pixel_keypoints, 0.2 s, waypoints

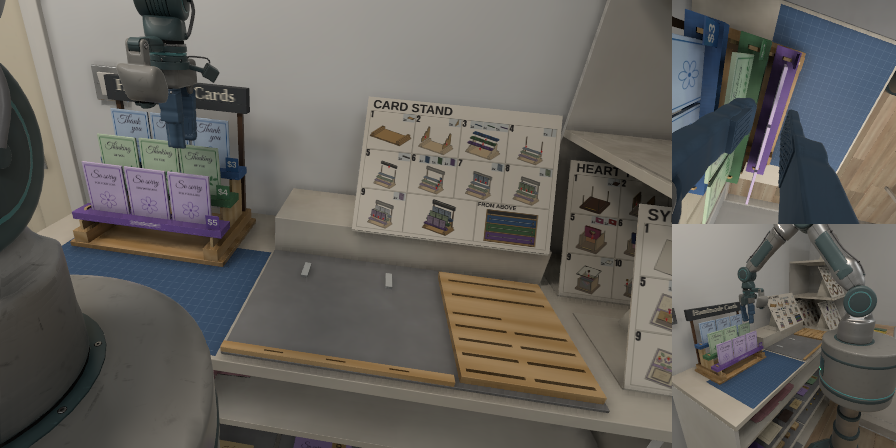R -310 -163 751, -8 89 45, -13 44 -89, 30. Base. Camera 478, 8 -89 -45

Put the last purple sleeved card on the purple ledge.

R343246461356345464344353462 B500500500
